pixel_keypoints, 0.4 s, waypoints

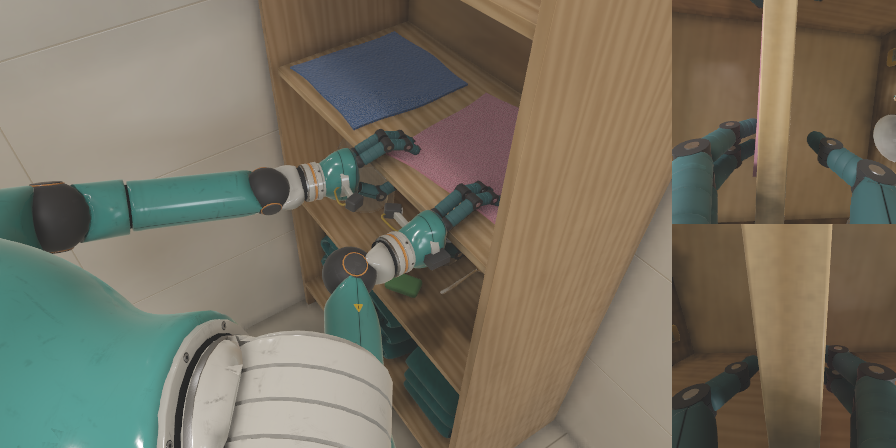R 219 -14 847, 86 -34 38, 2 -73 -69, 46, tips 0 -32 145, 12 32 147, -12 31 147. L 115 -100 939, 95 -21 24, -1 73 69, 47, tips 0 32 146, 12 -31 147, -12 -32 147. Camera 933, -6 -69 -72

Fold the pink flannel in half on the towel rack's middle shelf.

R565541490628519490636474493t500500500i500500500m500500500 L490437495558438494561392497t500500500i500501500m500501500
